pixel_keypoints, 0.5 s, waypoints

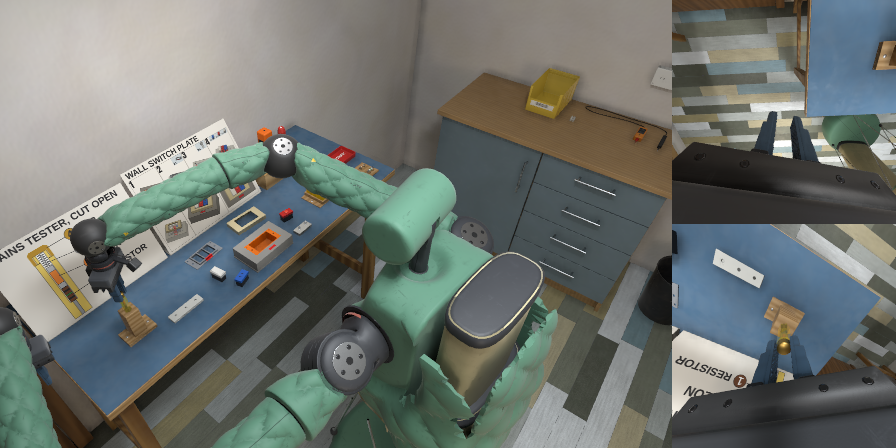R -565 182 1257, 0 73 69, 3 69 -73, 18. L -668 358 1085, 0 73 69, 81 -40 42, 20. Camera 1987, 0 -73 -69

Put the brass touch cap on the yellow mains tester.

R270558502290598498280609505 L181692500
